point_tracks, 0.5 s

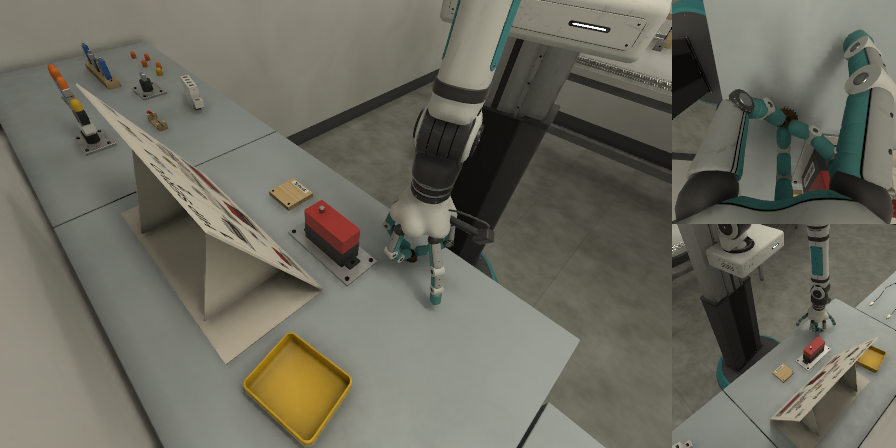R 138 53 625, -3 69 73, -100 -6 2, 9, tips 0 -12 133, 93 -30 143, 8 10 132, -8 10 132, -94 -30 143. Base. Camera 1334, 3 -69 -73
0: (424.6, 204.5, 0.538)
1: (418.4, 252.5, 0.625)
2: (402.5, 251.6, 0.625)
3: (0.000, -0.012, 0.133)
4: (0.093, -0.030, 0.143)
5: (0.008, 0.010, 0.132)
6: (-0.008, 0.010, 0.132)
7: (-0.094, -0.030, 0.143)
base: (0.000, 0.000, 0.000)

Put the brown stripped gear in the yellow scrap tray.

0: (421.1, 213.6, 0.513)
1: (412.5, 262.2, 0.600)
2: (401.1, 261.1, 0.601)
3: (0.000, -0.009, 0.130)
5: (0.007, 0.008, 0.131)
6: (-0.006, 0.008, 0.130)
7: (-0.094, -0.030, 0.142)
